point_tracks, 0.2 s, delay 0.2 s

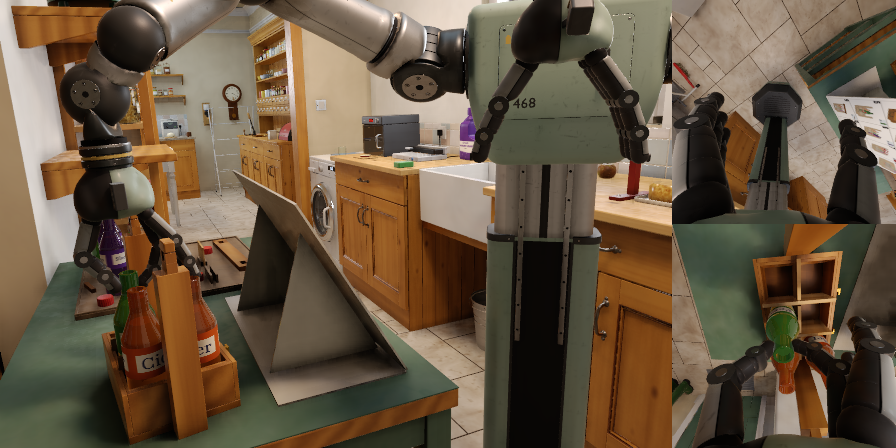R -270 72 649, 7 97 24, 86 -18 49, 16, tips 0 -19 144, 23 78 145, 0 15 146, -23 78 145. L 230 -81 520, 5 97 23, -95 -3 31, 126, tips 0 76 145, 23 -74 147, 0 -74 147, -23 -74 147. Base. Camera 1227, -5 -97 -23
0: (112.0, 187.4, 0.620)
1: (113.6, 281.1, 0.640)
2: (142.8, 274.6, 0.657)
3: (0.000, -0.019, 0.144)
4: (0.023, 0.078, 0.145)
5: (0.000, 0.015, 0.146)
6: (-0.023, 0.078, 0.145)
10: (559.9, 23.8, 0.492)
11: (481.1, 147.0, 0.543)
12: (632.6, 143.8, 0.498)
13: (0.000, 0.076, 0.145)
14: (0.023, -0.074, 0.147)
15: (0.000, -0.074, 0.147)
16: (-0.023, -0.074, 0.147)
base: (0.000, 0.000, 0.000)

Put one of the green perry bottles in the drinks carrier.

0: (113.1, 191.7, 0.622)
1: (121.1, 283.6, 0.645)
2: (137.3, 279.9, 0.655)
3: (0.000, -0.013, 0.143)
5: (0.000, 0.008, 0.144)
10: (560.5, 23.4, 0.493)
11: (481.7, 146.6, 0.543)
12: (633.2, 143.3, 0.498)
